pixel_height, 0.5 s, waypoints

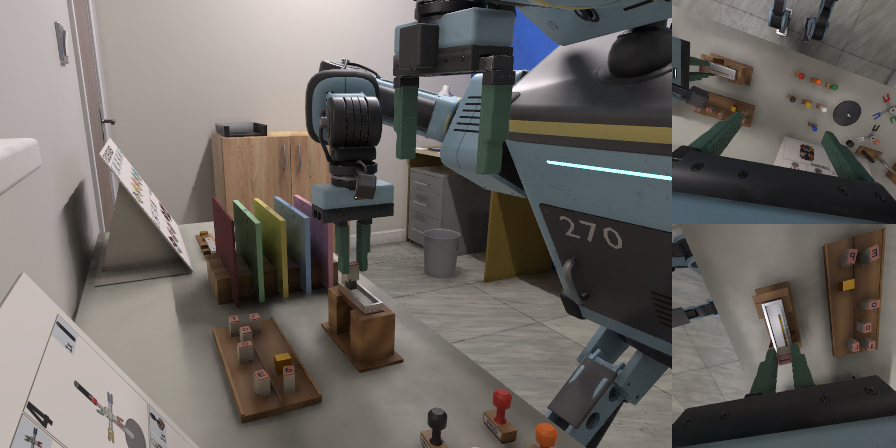R 24 240 664, 0 100 0, -92 0 -38, 19. L 103 52 456, 0 100 0, 46 0 -89, 110. Base. Camera 365, 0 26 97, 100 1 0

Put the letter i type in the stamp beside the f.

R352268116500500500481 L442152312
